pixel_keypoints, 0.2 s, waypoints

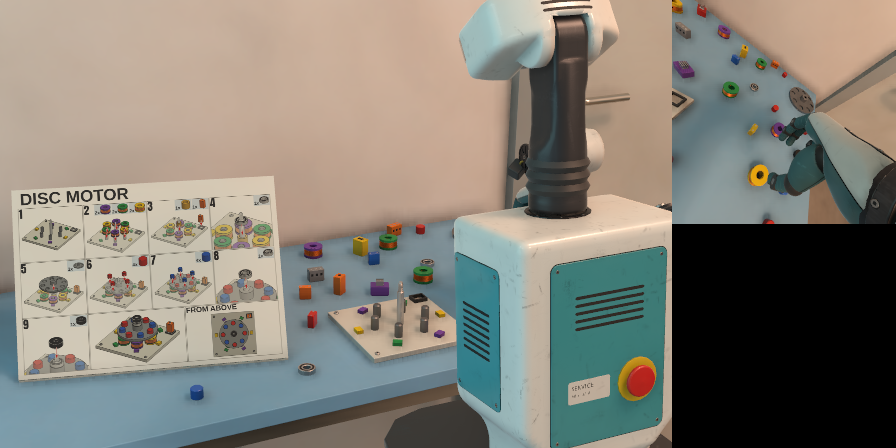R 352 31 1847, 0 94 34, -32 -32 89, 52, tips 15 13 124, 24 80 125, 6 80 125, -10 40 66, -22 39 60. Base. Camera 781, -1 -94 -35

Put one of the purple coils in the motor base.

R686427525688527528677511521t500508500i500496500m500496500r500501499l501500499 B500500500
